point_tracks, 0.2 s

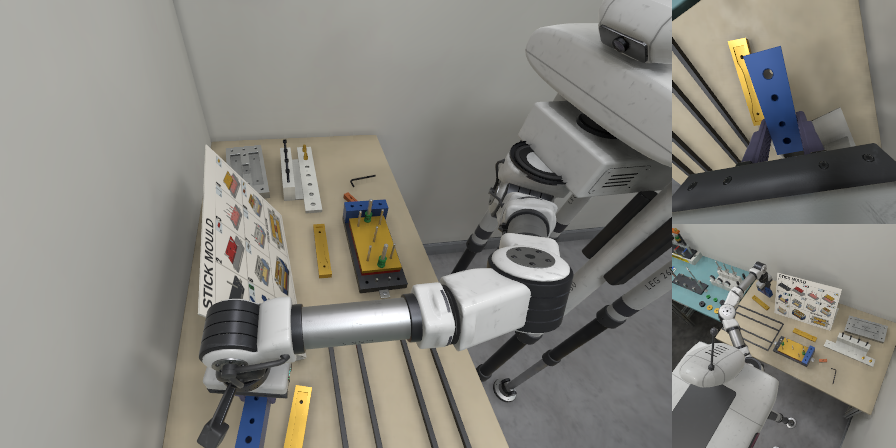R -126 277 533, -5 68 73, -100 -7 0, 35. Base. Camera 1564, 5 -67 -74
0: (246.5, 366.5, 0.445)
1: (274.2, 394.1, 0.533)
2: (240.7, 391.6, 0.533)
base: (0.000, 0.000, 0.000)

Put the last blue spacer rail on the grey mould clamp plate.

0: (283.3, 357.2, 0.442)
1: (294.0, 386.8, 0.529)
2: (282.1, 383.7, 0.531)
